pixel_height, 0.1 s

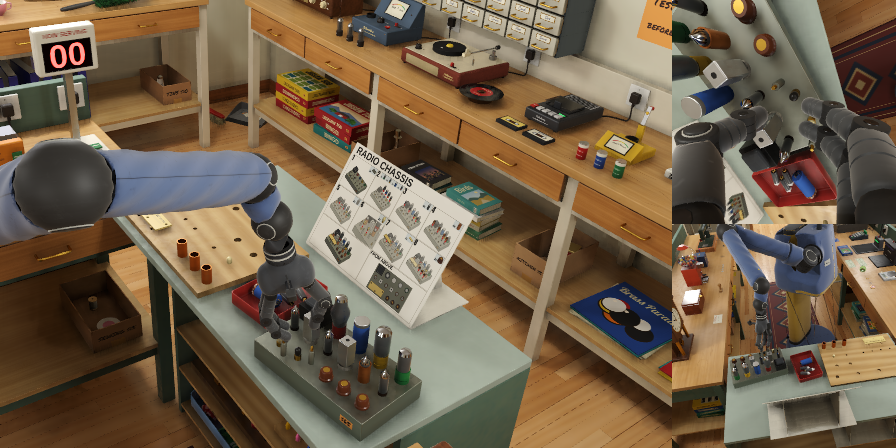R -11 992 1189, 22 97 6, -96 23 -15, 37, tips 0 -31 177, 15 29 178, -15 29 178. Base. Camera 1127, 3 53 85, 100 -6 0

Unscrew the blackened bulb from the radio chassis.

R297327126500501500499t500500500i500499500m500500500
